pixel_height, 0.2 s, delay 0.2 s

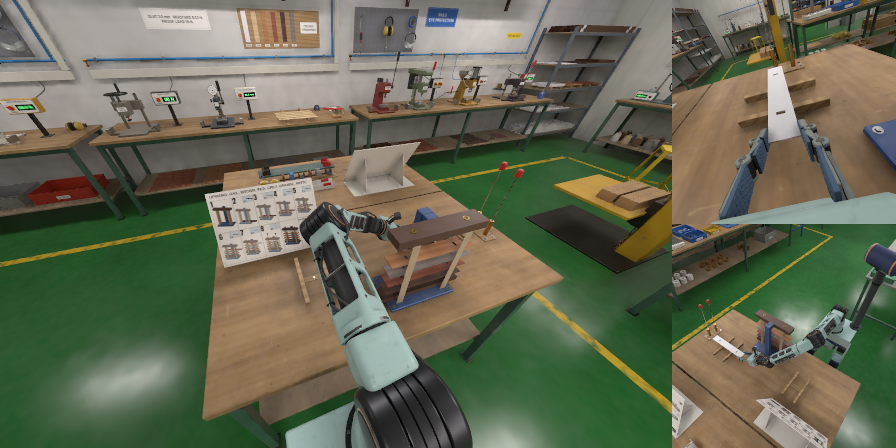R 333 667 748, 83 47 29, 33 0 -94, 49. Base. Head -20 39. Camera 717, 0 63 78, 100 0 0

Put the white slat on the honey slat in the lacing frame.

R410232062500500500492 B500500500
